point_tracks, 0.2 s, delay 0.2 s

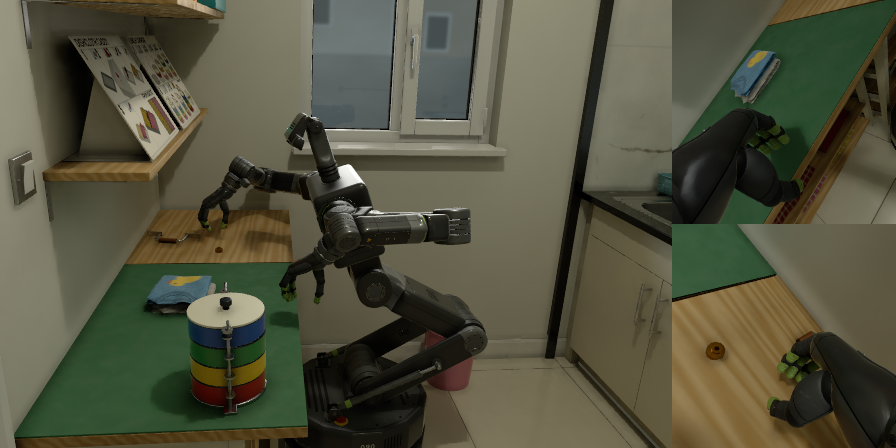R -421 8 2007, -2 95 32, -91 11 -40, 34, tips 15 22 124, 21 71 126, 4 71 125, -12 72 121, -27 74 109. L -79 185 1475, -4 95 31, 93 15 -34, 50, tips 15 -15 125, 21 -79 126, 4 -80 125, -13 -79 122, -27 -82 109. Base. Camera 700, 3 -95 -31
0: (213.1, 192.0, 1.969)
1: (222.2, 224.4, 2.018)
2: (206.8, 226.1, 1.996)
3: (0.015, 0.022, 0.124)
4: (0.021, 0.071, 0.126)
5: (0.004, 0.071, 0.125)
6: (-0.012, 0.072, 0.121)
7: (-0.027, 0.074, 0.109)
10: (305.0, 251.6, 1.437)
11: (316.5, 297.8, 1.463)
12: (291.8, 292.6, 1.487)
13: (0.015, -0.015, 0.125)
14: (0.021, -0.079, 0.126)
15: (0.004, -0.080, 0.125)
16: (-0.013, -0.079, 0.122)
17: (-0.027, -0.082, 0.109)
base: (0.000, 0.000, 0.000)

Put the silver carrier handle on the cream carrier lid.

0: (205.9, 189.9, 1.977)
1: (214.2, 221.6, 2.032)
2: (200.4, 224.5, 1.997)
10: (304.9, 251.6, 1.437)
11: (316.5, 297.9, 1.462)
12: (291.7, 292.7, 1.487)
15: (0.004, -0.079, 0.125)
16: (-0.013, -0.080, 0.122)
17: (-0.027, -0.081, 0.109)
